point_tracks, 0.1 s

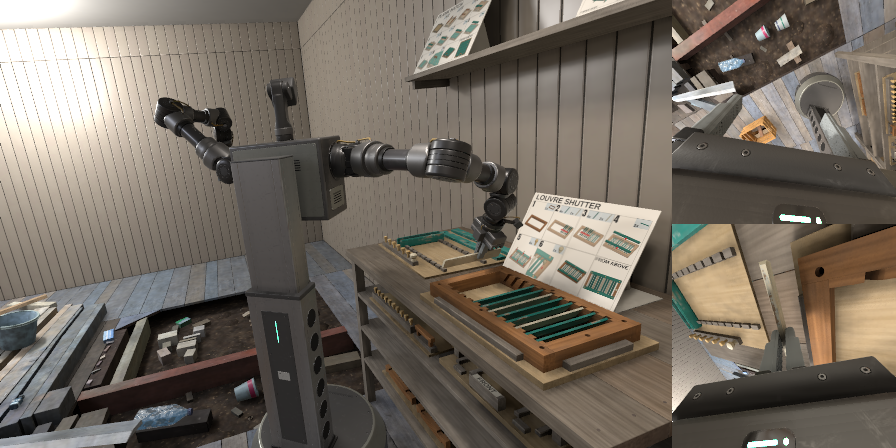R 478 98 1264, -5 75 66, 30 64 -71, 7. L -508 -221 1818, 11 97 24, 92 -1 -39, 110. Base. Camera 560, -11 -97 -24
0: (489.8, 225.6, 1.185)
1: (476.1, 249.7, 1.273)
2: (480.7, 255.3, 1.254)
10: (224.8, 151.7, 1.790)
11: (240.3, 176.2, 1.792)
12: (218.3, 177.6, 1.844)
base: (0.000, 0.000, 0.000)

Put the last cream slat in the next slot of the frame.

0: (501.3, 231.1, 1.123)
1: (485.7, 255.8, 1.211)
2: (489.4, 260.4, 1.198)
10: (224.8, 151.7, 1.790)
11: (240.3, 176.2, 1.793)
12: (218.3, 177.6, 1.844)
